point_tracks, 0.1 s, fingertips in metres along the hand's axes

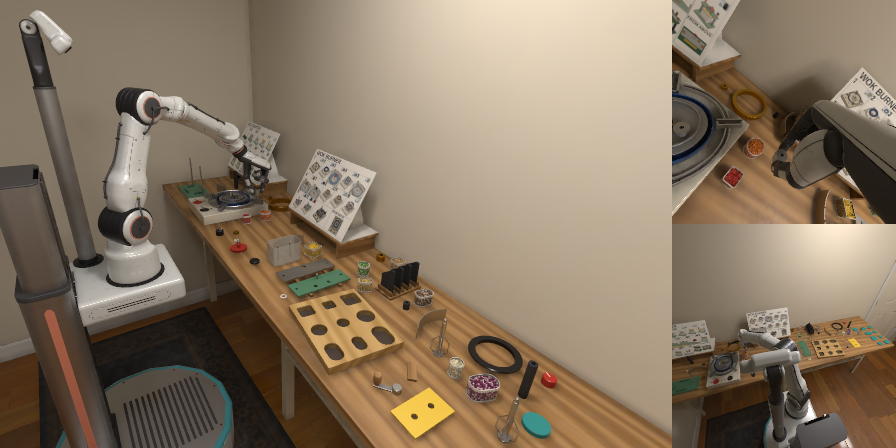R -357 -156 1696, -4 91 40, 78 -22 58, 7, tips 22 47 177, 22 87 178, 9 64 89, -14 61 79, -31 59 72. Base. Camera 748, 5 -91 -41
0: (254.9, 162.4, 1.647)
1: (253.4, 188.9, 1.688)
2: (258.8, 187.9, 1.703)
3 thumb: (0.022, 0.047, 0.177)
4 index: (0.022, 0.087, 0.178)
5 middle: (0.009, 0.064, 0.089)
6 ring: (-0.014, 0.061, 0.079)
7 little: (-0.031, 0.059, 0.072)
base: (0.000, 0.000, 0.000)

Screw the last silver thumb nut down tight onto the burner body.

0: (249.2, 160.1, 1.686)
1: (248.6, 185.9, 1.728)
2: (252.3, 185.1, 1.742)
3 thumb: (0.023, 0.064, 0.171)
4 index: (0.025, 0.070, 0.172)
6 ring: (-0.014, 0.062, 0.079)
7 little: (-0.030, 0.059, 0.072)
